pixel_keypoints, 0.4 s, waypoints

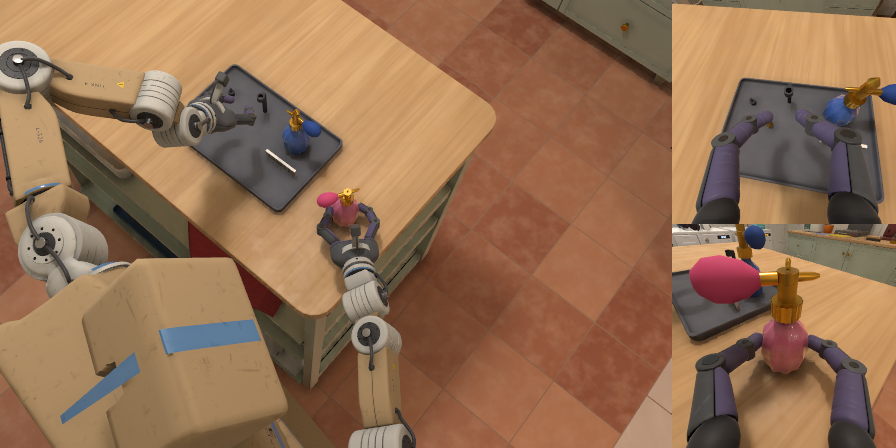R 19 -27 1393, -15 -72 68, 99 -10 11, 47, tips 0 -31 146, 0 32 146. L -196 -238 1377, 31 -32 90, 88 45 -14, 25, tips 0 21 146, 0 -21 146. Base. Camera 1298, 5 -41 -91

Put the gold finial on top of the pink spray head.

R518545500496481501522477500t500517495i500476493 L369357552403340547381328547t500500500i500501500 B500499500
